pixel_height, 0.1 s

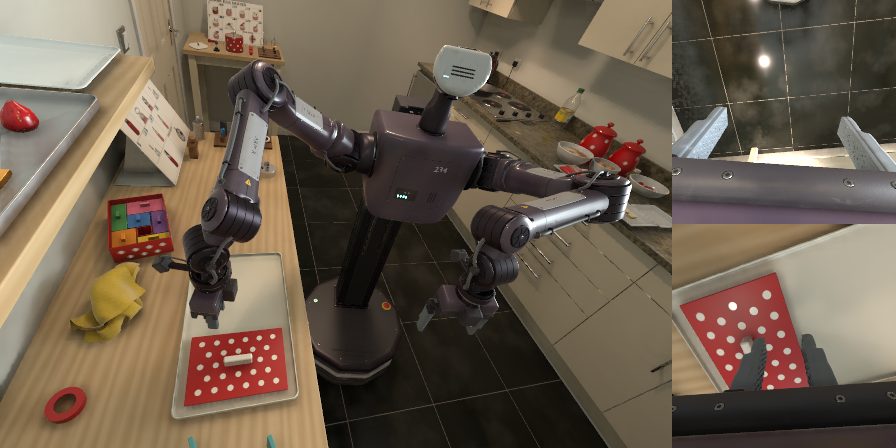R -151 627 372, 0 100 1, 0 -1 100, 34. L 357 595 376, 0 100 0, 100 0 2, 110. Base. Camera 739, 11 66 75, 99 -17 0

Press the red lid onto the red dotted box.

R229332094499487500500 L445325143500500500500 B500500500
